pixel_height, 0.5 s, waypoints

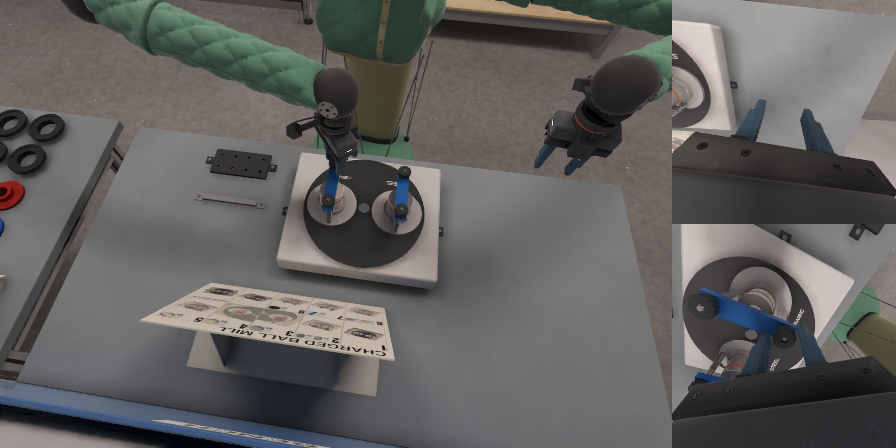R 2 721 521, 0 100 0, -46 0 89, 39. L 446 641 457, 0 100 0, 96 0 -29, 50. Base. Camera 903, 0 89 45, 100 0 0

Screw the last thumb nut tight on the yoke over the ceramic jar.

R334161181499377500500 L554164262 B500500500
